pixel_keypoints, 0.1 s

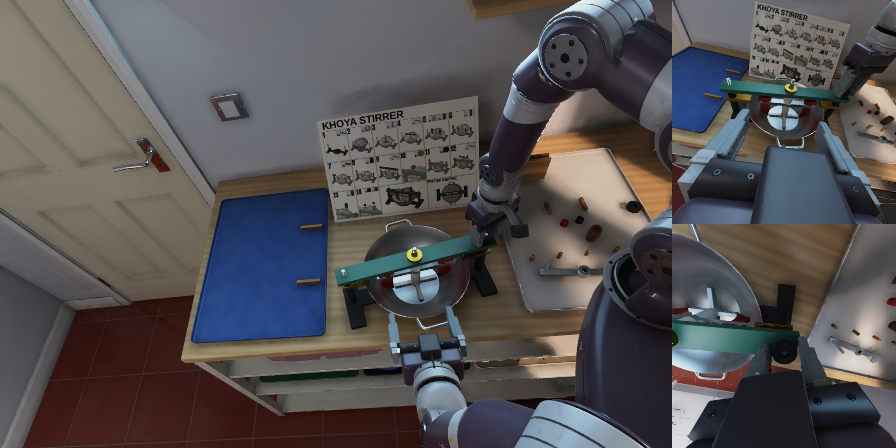R 335 24 873, 17 57 80, 88 -46 14, 40. L 158 176 725, 2 -51 86, 98 -15 -11, 94. Base. Camera 937, -18 -57 -80

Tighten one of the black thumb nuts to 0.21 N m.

R656465499642529491654500507 B500500500
